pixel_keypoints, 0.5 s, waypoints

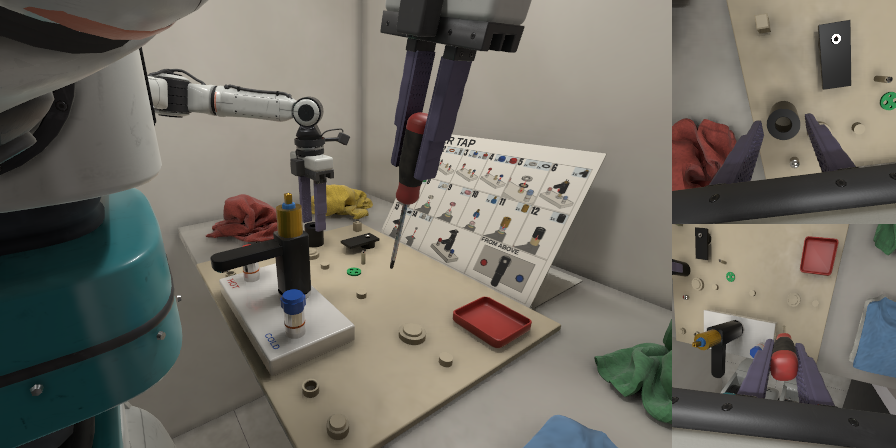R 87 -70 391, -10 85 52, 52 49 -70, 29. L -55 -7 869, 2 93 37, 53 30 -79, 60. Base. Camera 382, -2 -93 -36

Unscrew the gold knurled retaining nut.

R604223499571399475583409526 L472362427483447428466437433 B500500500
